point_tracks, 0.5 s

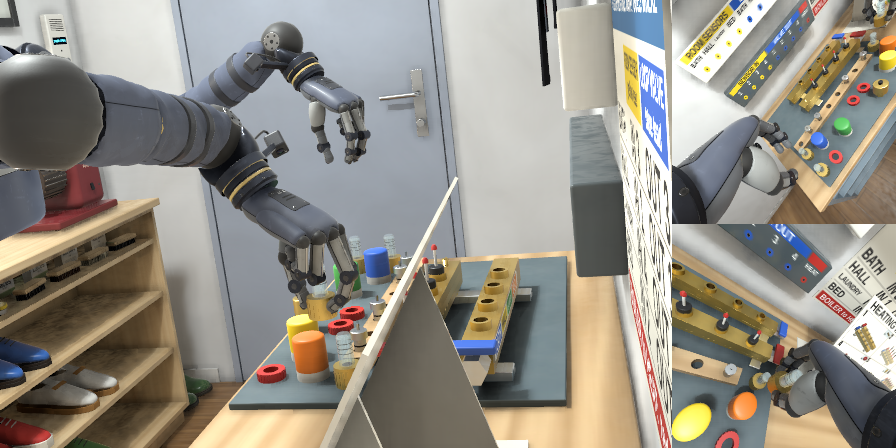R -18 84 960, 13 97 21, 87 -1 -50, 24, tips 15 28 124, 24 67 125, 6 67 125, -10 42 57, -22 42 52. L 7 -116 1411, 14 97 21, -79 -2 61, 31, tips 15 -23 124, 24 -70 125, 7 -70 125, -10 -40 66, -21 -39 60. Base. Camera 399, -14 -97 -21
0: (304.4, 194.2, 0.936)
1: (302.8, 296.2, 0.971)
2: (336.1, 297.4, 0.949)
3: (0.015, 0.028, 0.124)
4: (0.024, 0.067, 0.125)
5: (0.006, 0.067, 0.125)
6: (-0.010, 0.042, 0.057)
7: (-0.022, 0.042, 0.052)
10: (329.3, 82.0, 1.386)
11: (327.1, 154.2, 1.427)
12: (351.4, 153.4, 1.396)
13: (0.015, -0.023, 0.124)
14: (0.024, -0.070, 0.125)
15: (0.007, -0.070, 0.125)
16: (-0.010, -0.040, 0.066)
17: (-0.021, -0.039, 0.060)
base: (0.000, 0.000, 0.000)

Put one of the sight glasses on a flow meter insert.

0: (360.5, 156.6, 0.948)
1: (361.4, 259.8, 0.976)
2: (386.5, 257.4, 0.971)
3: (0.015, 0.043, 0.120)
4: (0.022, 0.059, 0.123)
5: (0.006, 0.059, 0.123)
6: (-0.010, 0.043, 0.056)
7: (-0.021, 0.042, 0.051)
10: (329.4, 82.1, 1.386)
11: (327.2, 154.2, 1.427)
12: (351.5, 153.4, 1.396)
